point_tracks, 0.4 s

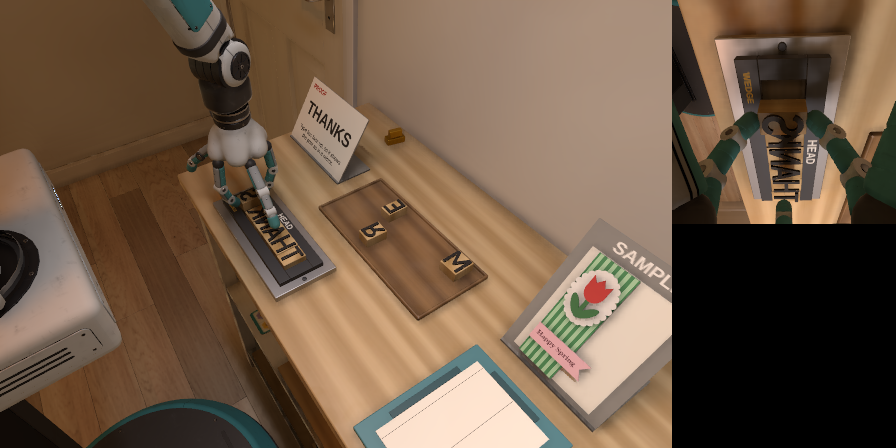R -163 -64 858, 2 69 72, 92 27 -28, 158, tips 0 -119 127, 111 -36 129, 17 21 151, -69 95 129, -28 -9 152. Base. Camera 630, -2 -69 -72
0: (235.1, 134.1, 0.772)
1: (205.9, 176.5, 0.884)
2: (289.9, 200.5, 0.833)
3: (0.000, -0.119, 0.127)
4: (0.111, -0.036, 0.129)
5: (0.017, 0.021, 0.151)
6: (-0.069, 0.095, 0.129)
7: (-0.028, -0.009, 0.152)
base: (0.000, 0.000, 0.000)

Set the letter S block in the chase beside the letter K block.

0: (237.0, 140.4, 0.780)
1: (208.5, 181.8, 0.891)
2: (290.5, 205.3, 0.842)
4: (0.111, -0.036, 0.130)
5: (0.013, 0.017, 0.149)
6: (-0.069, 0.095, 0.130)
7: (-0.023, -0.006, 0.150)
